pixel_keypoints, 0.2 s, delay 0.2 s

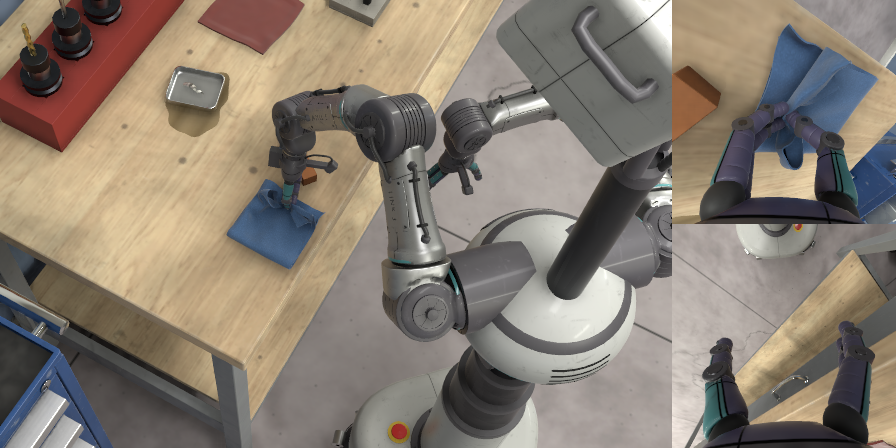R 186 -67 1631, -4 46 89, -96 23 -17, 83, tips 0 -50 96, 8 49 97, -8 49 97. L -77 -38 1612, -12 73 68, -17 66 -74, 0, tips 0 7 96, 8 -2 96, -8 -3 96. Camera 2334, 5 -46 -88

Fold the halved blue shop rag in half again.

R623380500t500500500i500499500m500500500 L455400486450476500456443503t500510500i500486500m500487501
